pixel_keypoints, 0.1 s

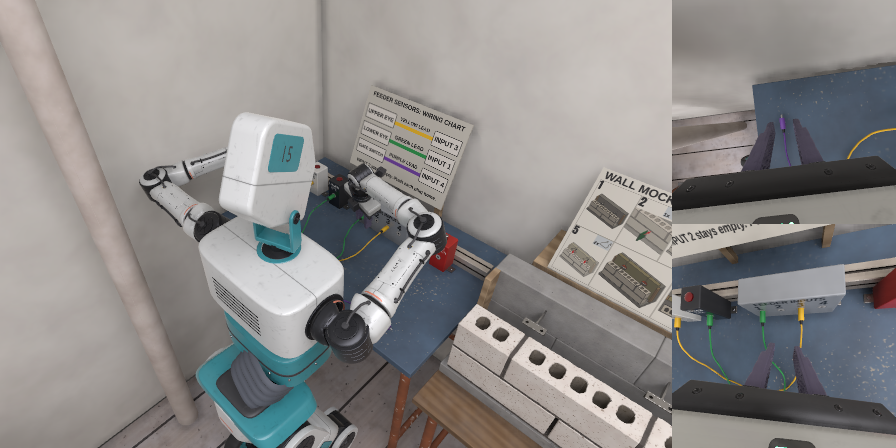R 93 -14 1532, 8 46 88, 58 70 -42, 34. L -326 -87 1643, -22 59 78, 69 -48 55, 34. Base. Camera 1130, 0 -75 -66

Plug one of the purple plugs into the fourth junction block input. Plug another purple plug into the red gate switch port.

R523471481522493481530510477 L411429500 B500500500
